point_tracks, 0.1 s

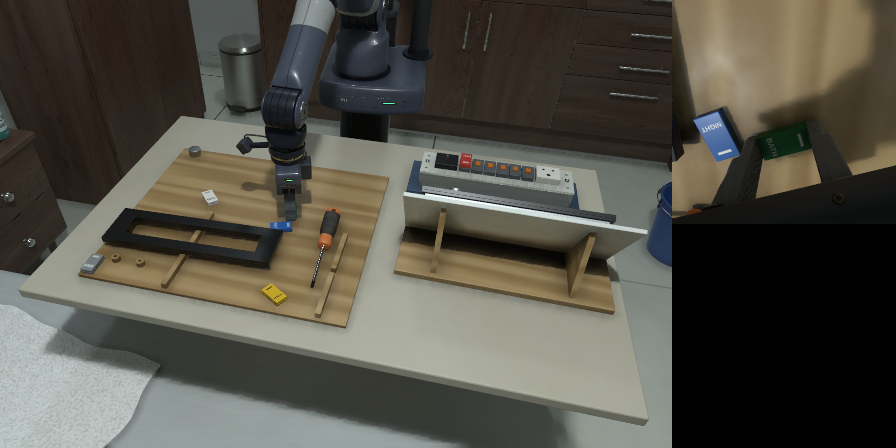R -93 -35 1116, -1 77 64, -9 -64 76, 42. Base. Camera 715, 0 -76 -64
0: (286.5, 156.7, 1.039)
1: (289.8, 215.6, 1.092)
2: (289.2, 196.8, 1.139)
base: (0.000, 0.000, 0.000)

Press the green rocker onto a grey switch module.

0: (286.6, 156.6, 1.039)
1: (289.8, 214.0, 1.096)
2: (289.3, 198.3, 1.136)
